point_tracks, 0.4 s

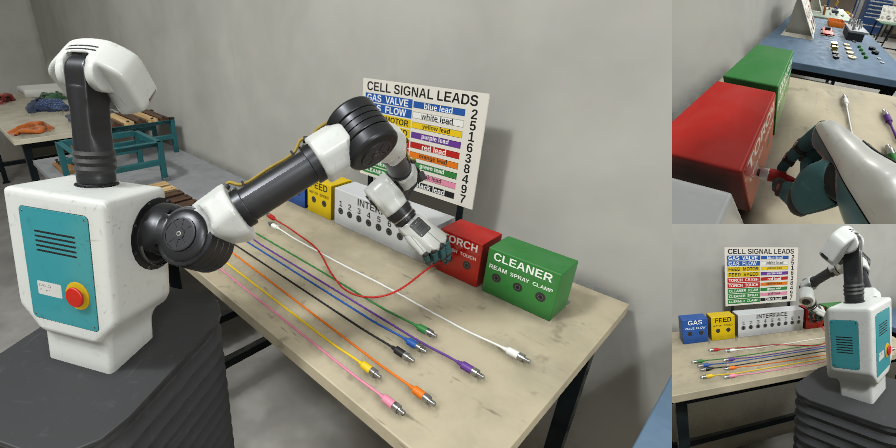R 259 84 1086, 39 67 63, 59 34 -73, 0, tips 14 39 123, 15 61 125, 7 45 62, -10 43 56, -22 42 51. Base. Camera 587, 1 -91 -42
0: (427.1, 224.4, 1.010)
1: (436.3, 255.1, 1.093)
2: (442.5, 258.4, 1.078)
3: (0.014, 0.039, 0.123)
4: (0.015, 0.061, 0.125)
5: (0.007, 0.045, 0.062)
6: (-0.010, 0.043, 0.056)
7: (-0.022, 0.042, 0.051)
base: (0.000, 0.000, 0.000)

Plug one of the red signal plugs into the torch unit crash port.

0: (428.7, 224.0, 1.013)
1: (437.7, 254.7, 1.096)
2: (444.0, 257.8, 1.082)
3: (0.023, 0.075, 0.102)
4: (0.025, 0.017, 0.098)
5: (0.006, 0.045, 0.062)
6: (-0.011, 0.043, 0.056)
7: (-0.022, 0.041, 0.051)
